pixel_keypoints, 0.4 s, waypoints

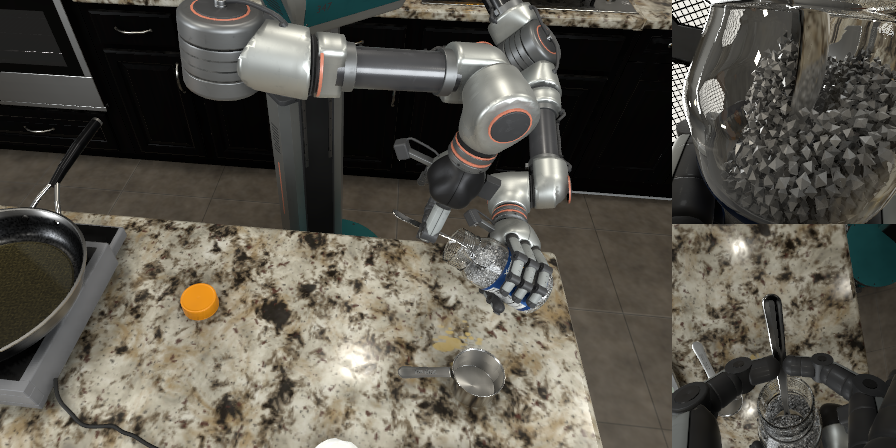R 138 3 756, -26 62 74, 29 -68 67, 1, tips 0 -12 129, 23 95 135, 0 7 131, -23 96 135. L 271 114 750, -21 73 -64, -44 52 74, 23, tips 0 28 143, 23 -12 142, 0 -12 144, -23 -18 144. Base. Camera 757, 0 -68 -73

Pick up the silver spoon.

R602412503569498505571487501t500504498i500500501m500497497r500502499 L671518497666611492680600506t500472489i500506498m500513496r500511497 B500500500
